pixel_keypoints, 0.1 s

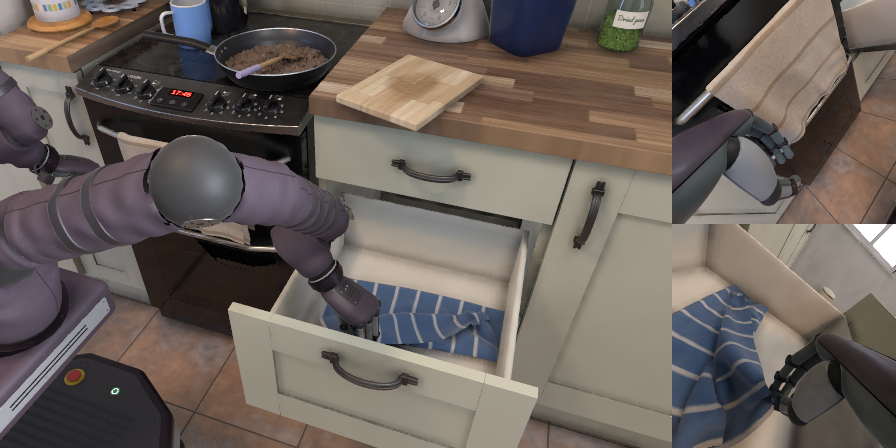R 38 213 1040, -1 76 64, 92 26 -29, 0, tips 14 32 139, 22 41 141, 4 43 140, -13 42 136, -27 45 121. L -547 -34 1215, 0 77 64, -66 48 -58, 25, tips 15 -22 140, 21 -61 141, 4 -62 141, -13 -62 136, -27 -65 120. Camera 1391, 0 -77 -64

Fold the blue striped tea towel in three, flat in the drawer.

R520569515511630515521633517t505530488i495483491m501489494r500500500l500500500 L243410500249484498269469502t500500500i500500500m500500500l500500501
